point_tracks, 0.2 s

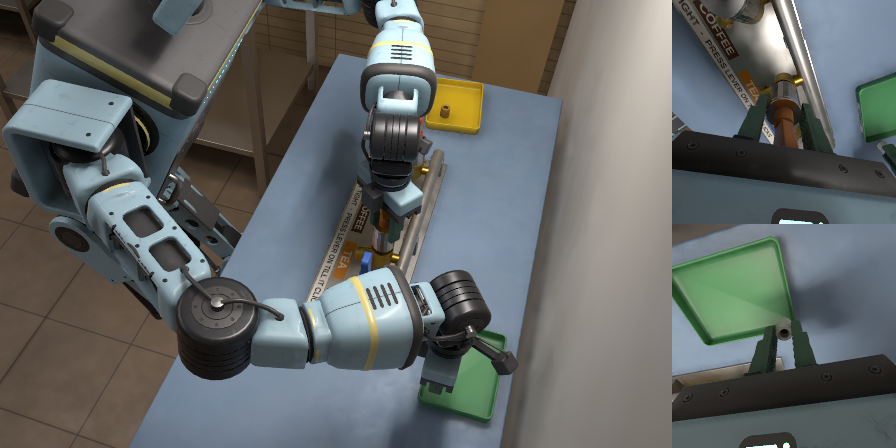R 157 238 1044, 0 64 77, -32 73 -60, 19. L 84 4 1162, -1 64 77, 58 63 -51, 39. Base. Camera 1033, 0 -63 -77
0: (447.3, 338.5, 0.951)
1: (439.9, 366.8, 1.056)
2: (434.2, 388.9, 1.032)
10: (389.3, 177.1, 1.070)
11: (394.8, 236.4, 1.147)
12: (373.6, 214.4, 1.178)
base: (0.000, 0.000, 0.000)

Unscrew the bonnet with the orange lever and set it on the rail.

0: (447.2, 338.4, 0.951)
1: (439.1, 369.4, 1.053)
2: (434.8, 386.0, 1.035)
10: (389.7, 172.2, 1.062)
11: (393.3, 230.3, 1.142)
12: (375.7, 212.2, 1.167)
